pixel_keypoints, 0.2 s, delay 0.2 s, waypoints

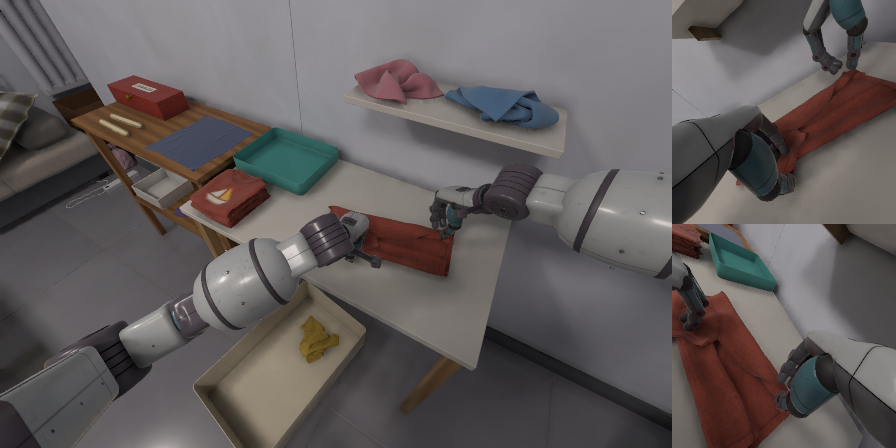R 288 9 764, 0 67 74, -22 -72 66, 15, tips 21 40 153, 30 76 155, 6 76 154. L 52 67 771, 5 56 83, -32 79 -51, 33, tips 21 -31 153, 30 -86 155, 6 -84 155. Base. Head 12 48. Camera 1382, 0 -67 -74

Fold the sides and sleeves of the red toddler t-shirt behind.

R618454501606509505602499498t500500500i500500500m500500500 L518501503515547505519528499t500496501i500507500m500505500 B500500500 E501504
